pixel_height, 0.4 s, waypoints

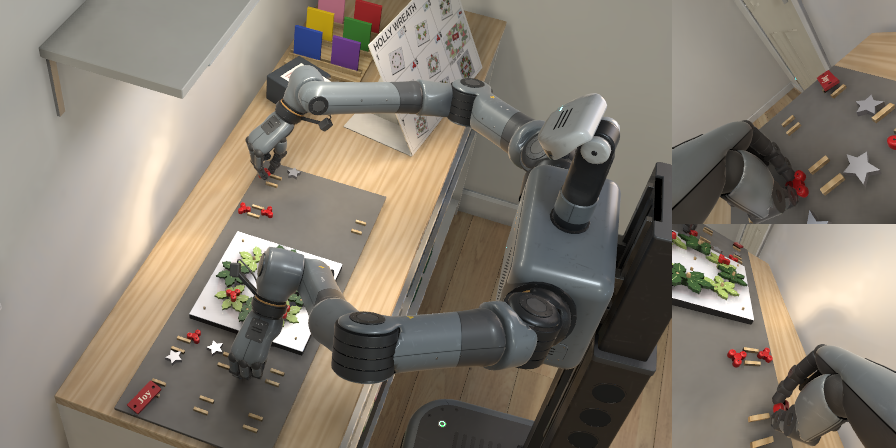R -49 1434 1479, 0 100 0, -85 0 -53, 0, tips 16 36 123, 24 57 125, 6 45 64, -13 42 57. L -62 1459 962, 0 100 0, 37 0 93, 0, tips 17 -35 124, 24 -56 125, 6 -45 64, -14 -43 57. Base. Camera 1486, 5 73 68, 100 -7 0

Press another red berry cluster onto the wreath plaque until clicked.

R276182046512500512501t503508498i499492497m500500500r500500500 L245369026t502493498i499506498m500500500r500500499 B500500500
